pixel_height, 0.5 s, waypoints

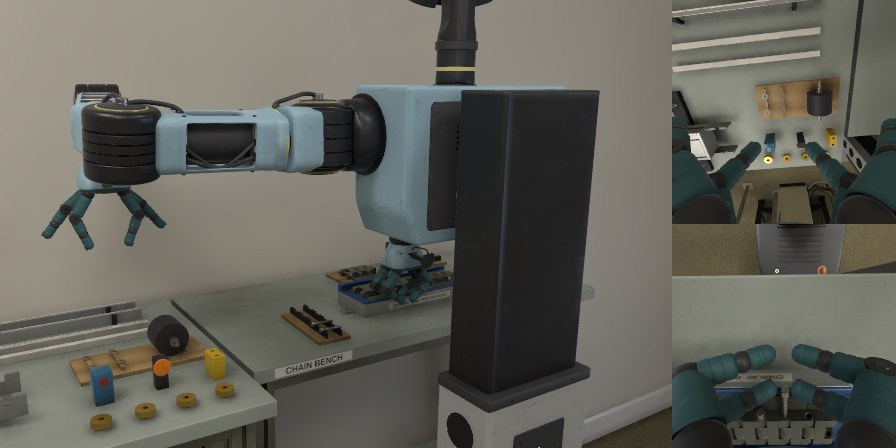R 139 455 1285, 0 100 0, -85 0 -52, 12, tips 19 -14 109, 19 14 109, -19 14 109, -19 -14 109. L -384 263 1068, 0 100 0, 90 0 43, 112, tips 19 92 115, 19 -92 115, -19 -32 131, -19 31 132. Base. Camera 483, 0 22 98, 100 -1 0

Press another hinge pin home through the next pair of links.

R398304023511500507499t500500500i500500500m500500500r500500500 L107236221t500500500i500500500m500500500r500500500
